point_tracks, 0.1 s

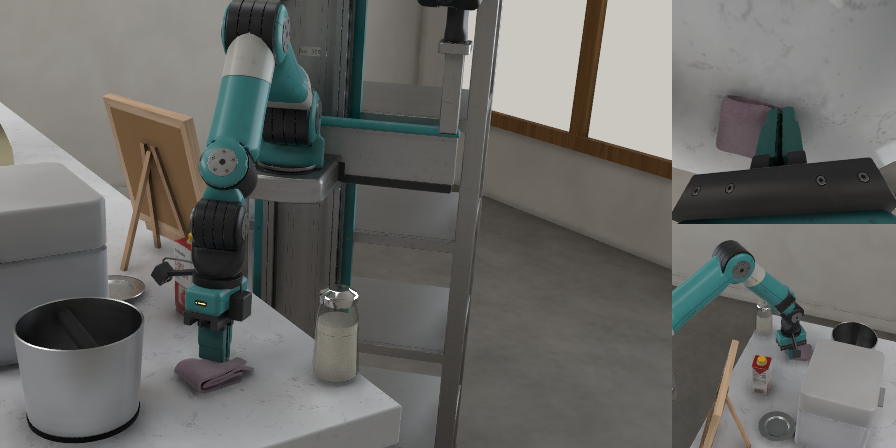R -174 181 1253, -7 96 25, 33 -22 92, 3. Camera 1524, 5 -95 -32
0: (216.9, 269.5, 1.223)
1: (209.8, 351.9, 1.243)
2: (217.3, 346.2, 1.264)

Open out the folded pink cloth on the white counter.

0: (215.0, 271.8, 1.220)
1: (207.9, 354.4, 1.240)
2: (215.6, 348.6, 1.262)
